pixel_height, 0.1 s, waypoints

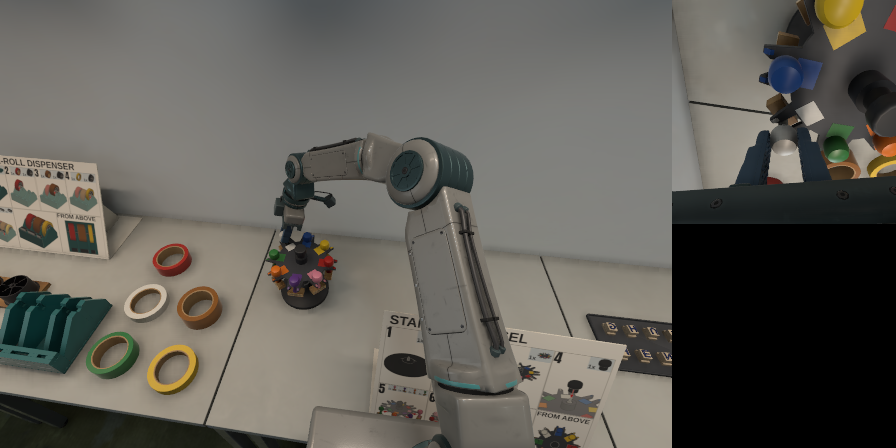R -140 652 603, -30 95 -4, 15 0 -99, 26. Base. Camera 814, 0 71 70, 100 0 0

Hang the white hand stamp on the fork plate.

R286236158500500500475 B500500500
